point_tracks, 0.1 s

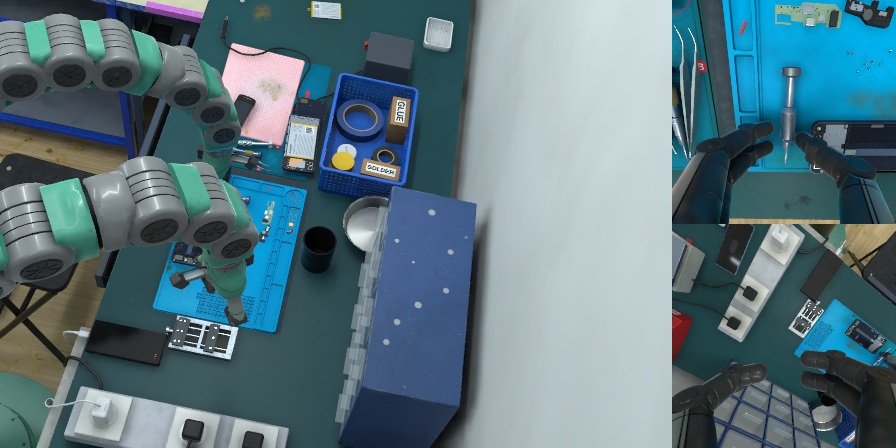R -183 124 1341, -13 53 84, -46 -78 42, 32, tips 0 -25 130, 12 24 131, -12 24 131. L -258 -78 1797, -13 53 84, -19 82 -54, 22, tips 0 20 145, 12 -19 146, -12 -19 146. Camera 1531, 13 -53 -84
0: (223.4, 263.8, 1.240)
1: (228.9, 312.8, 1.330)
2: (216.2, 286.7, 1.352)
3: (0.000, -0.025, 0.130)
4: (0.012, 0.024, 0.131)
5: (-0.012, 0.024, 0.131)
10: (217.0, 154.2, 1.696)
11: (213.8, 194.7, 1.786)
12: (219.0, 179.4, 1.809)
13: (0.000, 0.020, 0.145)
14: (0.012, -0.019, 0.146)
15: (-0.012, -0.019, 0.146)

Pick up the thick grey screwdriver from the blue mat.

0: (223.4, 263.8, 1.240)
1: (228.8, 312.7, 1.330)
2: (216.2, 286.7, 1.352)
10: (217.0, 154.5, 1.697)
11: (213.7, 195.0, 1.786)
12: (219.0, 179.4, 1.810)
13: (0.000, 0.021, 0.145)
